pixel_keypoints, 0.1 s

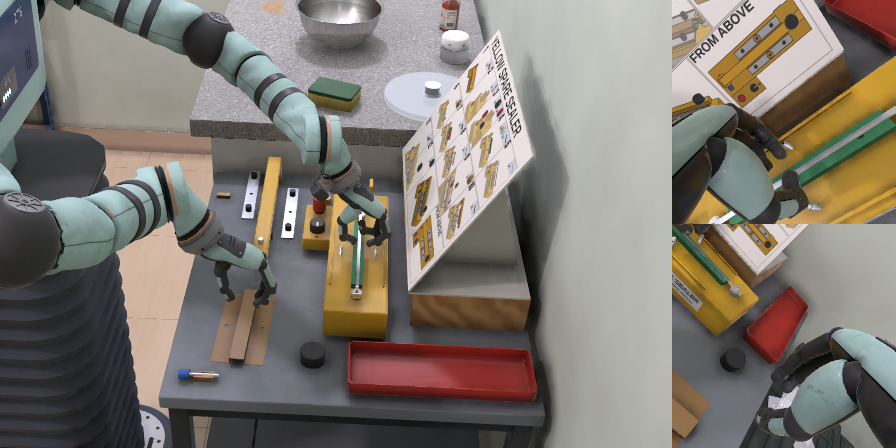R -129 100 1219, -4 80 60, 100 6 -2, 26, tips 12 20 104, 18 58 105, 3 58 105. L 39 36 1438, -19 85 49, -98 -11 -18, 6, tips 14 -27 90, 14 -56 92, 5 -37 61. Base. Camera 1769, 4 -80 -60

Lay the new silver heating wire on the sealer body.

R405503500391603500423606500t500500500i500501500m500500500 L530414485511507489523509487t500500500i500504500m500500501 B500500500
